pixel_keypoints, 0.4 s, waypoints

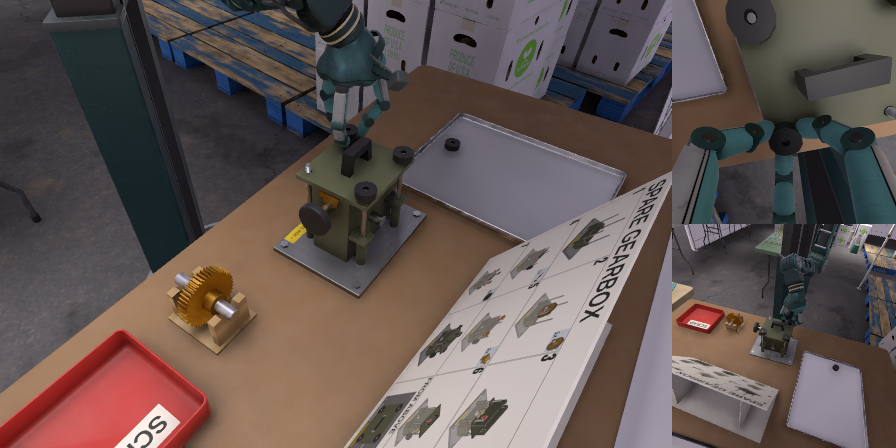R 20 -149 731, -1 71 70, -98 13 -15, 24, tips 0 -19 151, 19 11 152, -17 10 152. Base. Camera 571, 1 -71 -70

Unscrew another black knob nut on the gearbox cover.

R514250497524351509500367488t500530480i458476464m540477465 B500500500
